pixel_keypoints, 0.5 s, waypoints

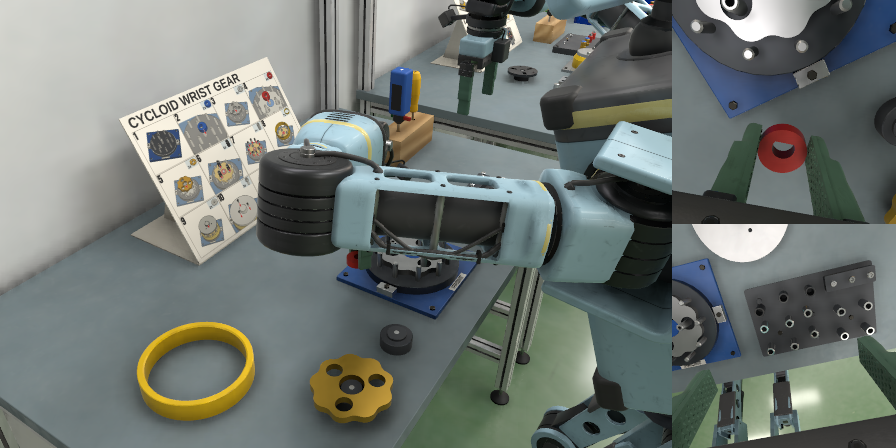R 265 -239 1141, 0 84 54, 54 -46 70, 110. L 41 51 1020, 1 84 54, 31 51 -80, 35. Base. Camera 688, 0 -84 -54

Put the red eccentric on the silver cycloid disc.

R646215500 L568425550574521557554507538 B500500500
